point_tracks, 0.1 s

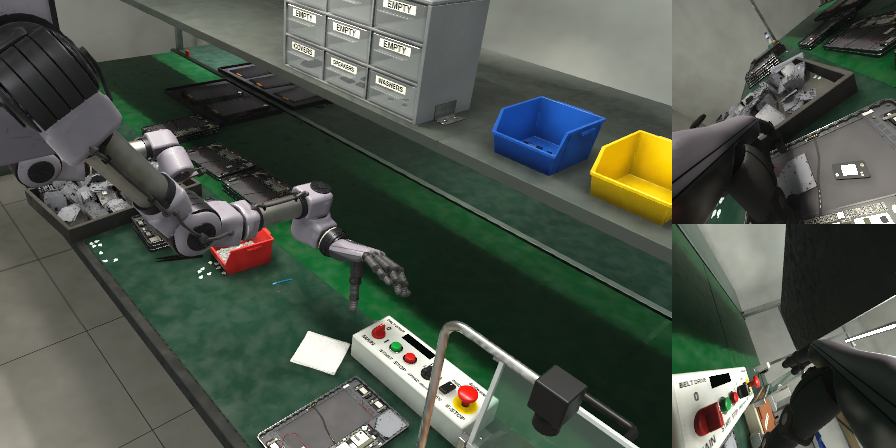R 84 149 1159, 23 94 -26, 84 -33 -44, 96, tips 15 -12 123, 26 105 124, 5 106 125, -16 106 122, -40 102 103. L -476 -26 1607, -6 85 53, 74 39 -54, 35, tips 16 -12 113, 24 -81 114, 5 -43 75, -11 -40 67, -27 -37 60. Base. Camera 1644, 6 -85 -53
0: (362.6, 240.9, 1.191)
1: (352.4, 305.3, 1.184)
2: (402.8, 289.6, 1.134)
3: (0.015, -0.012, 0.123)
4: (0.026, 0.105, 0.124)
5: (0.005, 0.106, 0.125)
6: (-0.016, 0.106, 0.122)
7: (-0.040, 0.102, 0.103)
10: (159.1, 175.0, 1.544)
11: (169.2, 217.4, 1.592)
12: (157.7, 209.8, 1.622)
13: (0.016, -0.012, 0.113)
14: (0.024, -0.081, 0.114)
15: (0.005, -0.043, 0.075)
16: (-0.011, -0.040, 0.067)
17: (-0.027, -0.037, 0.060)
base: (0.000, 0.000, 0.000)

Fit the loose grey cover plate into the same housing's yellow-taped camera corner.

0: (362.5, 241.1, 1.191)
1: (352.2, 305.4, 1.185)
2: (402.7, 289.8, 1.134)
10: (159.4, 179.0, 1.550)
11: (169.5, 221.1, 1.599)
12: (158.0, 213.4, 1.629)
13: (0.015, -0.012, 0.113)
15: (0.005, -0.043, 0.074)
16: (-0.011, -0.040, 0.066)
